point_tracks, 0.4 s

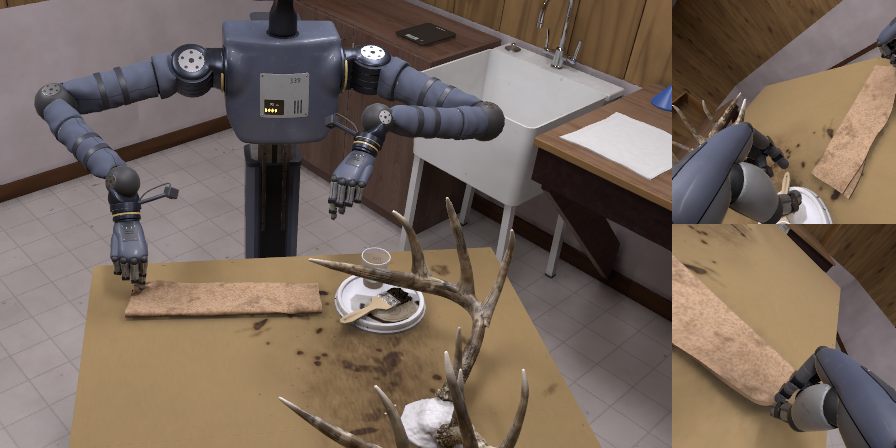R -429 128 1755, -4 86 50, 28 49 -82, 0, tips 15 39 126, 16 54 126, 6 43 72, -10 40 63, -21 39 57. L 5 -29 1756, -17 92 34, 39 -26 88, 16, tips 15 -25 124, 15 -69 125, 6 -43 74, -10 -40 66, -21 -39 59. Camera 2068, 6 -83 -56
0: (135.2, 234.3, 1.695)
1: (139.3, 278.6, 1.763)
2: (140.0, 283.7, 1.747)
3: (0.015, 0.039, 0.126)
4: (0.016, 0.054, 0.126)
5: (0.006, 0.043, 0.072)
6: (-0.010, 0.040, 0.063)
7: (-0.021, 0.039, 0.057)
10: (346.7, 157.9, 1.715)
11: (340.4, 207.9, 1.772)
12: (333.9, 211.9, 1.740)
13: (0.015, -0.025, 0.124)
14: (0.015, -0.069, 0.125)
15: (0.006, -0.043, 0.074)
16: (-0.010, -0.040, 0.066)
17: (-0.021, -0.039, 0.059)

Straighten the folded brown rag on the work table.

0: (134.4, 233.3, 1.681)
1: (138.5, 278.0, 1.749)
2: (139.2, 283.0, 1.733)
3: (0.017, 0.060, 0.117)
4: (0.020, 0.033, 0.117)
5: (0.006, 0.043, 0.067)
6: (-0.010, 0.040, 0.059)
7: (-0.020, 0.039, 0.054)
10: (346.8, 157.9, 1.715)
11: (340.4, 207.9, 1.772)
12: (334.0, 211.8, 1.740)
15: (0.006, -0.044, 0.074)
